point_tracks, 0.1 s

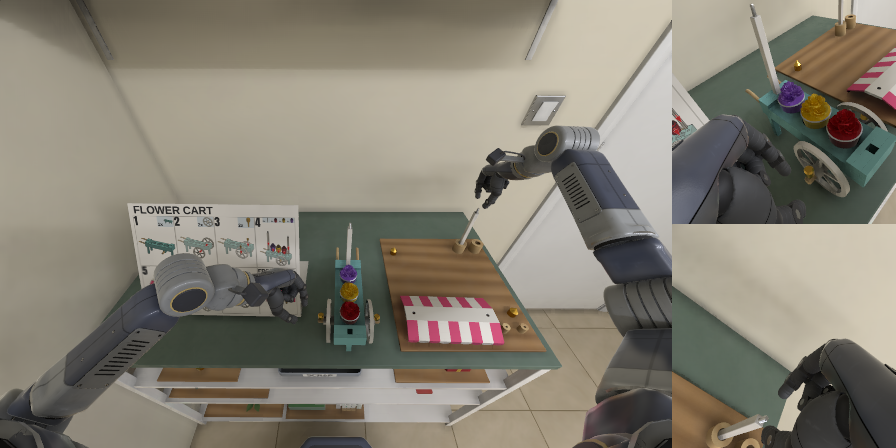R 415 -70 665, -1 75 66, -1 -66 75, 17, tips 15 25 124, 15 70 125, 6 43 74, -10 40 66, -21 39 60. L -81 183 504, 36 80 47, -43 60 -68, 14, tips 15 -26 124, 15 -68 126, 7 -44 74, -10 -40 66, -22 -40 59. Base. Head 0 41. Camera 608, 0 -75 -66
0: (501.6, 158.8, 0.585)
1: (484.5, 202.1, 0.651)
2: (478.4, 194.5, 0.678)
3: (0.015, 0.025, 0.124)
4: (0.015, 0.070, 0.125)
5: (0.006, 0.043, 0.074)
6: (-0.010, 0.040, 0.066)
7: (-0.021, 0.039, 0.060)
10: (269.3, 268.7, 0.447)
11: (292.7, 315.2, 0.492)
12: (301.3, 301.7, 0.515)
13: (0.015, -0.026, 0.124)
14: (0.015, -0.068, 0.126)
15: (0.007, -0.044, 0.074)
16: (-0.010, -0.040, 0.066)
17: (-0.022, -0.040, 0.059)
base: (0.000, 0.000, 0.000)
head: (0.000, 0.721)

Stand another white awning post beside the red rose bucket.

0: (502.0, 159.7, 0.587)
1: (484.7, 202.5, 0.654)
2: (478.8, 195.0, 0.681)
4: (0.016, 0.070, 0.125)
7: (-0.021, 0.039, 0.059)
10: (269.4, 268.7, 0.447)
11: (292.7, 315.3, 0.492)
12: (301.4, 301.7, 0.515)
15: (0.006, -0.044, 0.074)
